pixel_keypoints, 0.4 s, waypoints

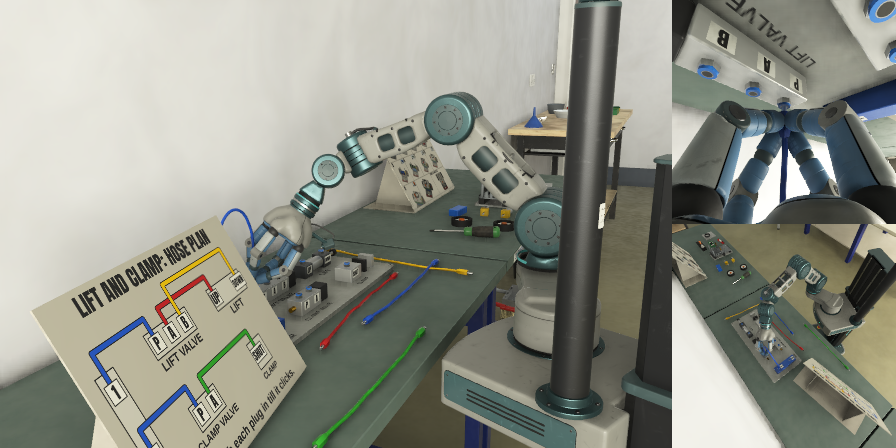R -166 103 1337, -58 82 2, -33 -21 -92, 8, tips 0 -13 156, 14 0 156, 0 14 156, -13 0 156. Base. Camera 521, -3 -97 -26

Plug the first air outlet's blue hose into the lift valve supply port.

R453509502423579499419577505t500522486i467500475m500465474r532500477 B500500500
